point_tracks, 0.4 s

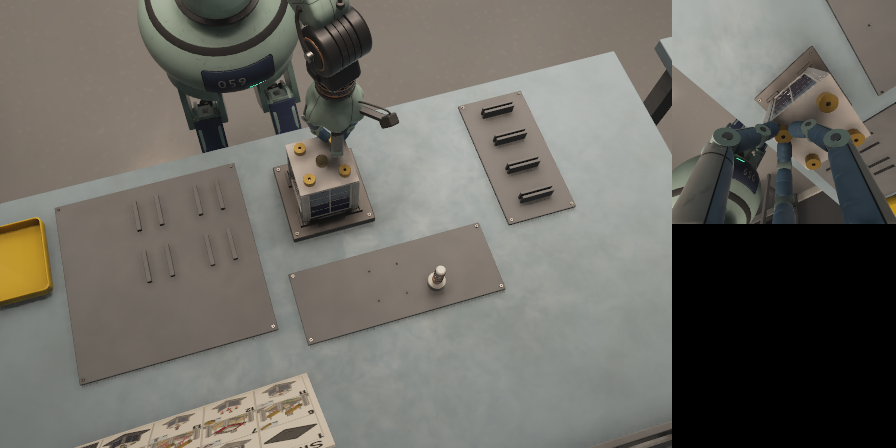R -2 -142 1165, -1 41 91, -82 52 -24, 14, tips 0 -15 145, 13 7 146, -13 8 146. Base. Camera 1136, 0 -41 -91
0: (334.1, 96.2, 1.056)
1: (341.9, 132.6, 1.169)
2: (325.2, 142.6, 1.161)
3: (0.000, -0.015, 0.145)
4: (0.013, 0.007, 0.146)
5: (-0.013, 0.008, 0.146)
base: (0.000, 0.000, 0.000)

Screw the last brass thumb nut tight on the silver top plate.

0: (334.3, 95.1, 1.056)
1: (339.9, 138.2, 1.164)
2: (328.2, 135.2, 1.166)
3: (0.000, -0.006, 0.141)
4: (-0.001, 0.001, 0.138)
5: (-0.001, -0.002, 0.138)
